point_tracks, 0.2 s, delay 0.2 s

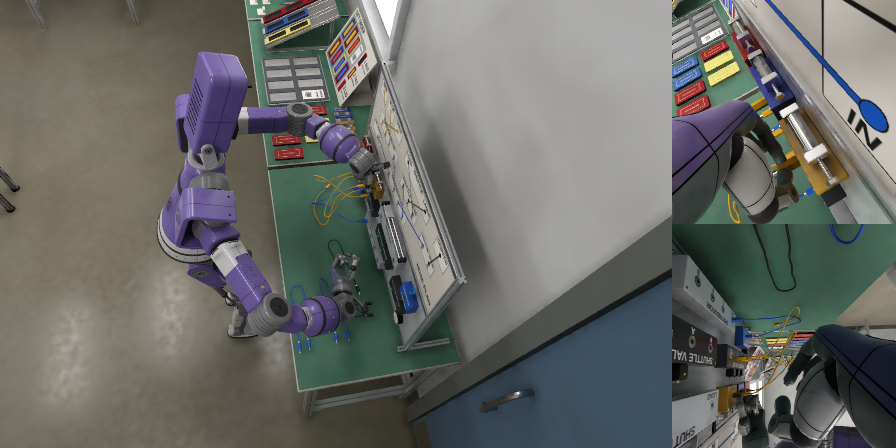R 58 99 1522, 40 -91 13, -49 -9 87, 6, tips 18 32 106, 18 62 107, 6 44 74, -10 41 66. L 119 -128 1645, 17 75 64, 13 63 -77, 0, tips 19 -36 106, 19 -56 108, 7 -45 63, -10 -43 56. Base. Camera 1576, 8 -52 -85
0: (337.9, 283.4, 1.507)
1: (353.8, 252.1, 1.511)
2: (349.8, 250.9, 1.533)
3: (0.018, 0.032, 0.106)
4: (0.018, 0.062, 0.107)
5: (0.006, 0.044, 0.074)
6: (-0.010, 0.041, 0.066)
10: (362.7, 162.2, 1.568)
11: (367.3, 190.5, 1.637)
12: (366.3, 187.4, 1.652)
13: (0.019, -0.036, 0.106)
14: (0.019, -0.056, 0.108)
15: (0.007, -0.045, 0.063)
16: (-0.010, -0.043, 0.056)
base: (0.000, 0.000, 0.000)

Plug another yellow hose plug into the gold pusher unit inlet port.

0: (338.3, 283.5, 1.507)
1: (354.2, 252.2, 1.511)
2: (350.2, 251.0, 1.534)
3: (0.017, 0.031, 0.107)
4: (0.018, 0.063, 0.108)
5: (0.006, 0.044, 0.075)
10: (364.6, 162.0, 1.569)
11: (369.2, 190.3, 1.638)
12: (368.2, 187.3, 1.654)
13: (0.022, -0.059, 0.091)
14: (0.025, -0.034, 0.090)
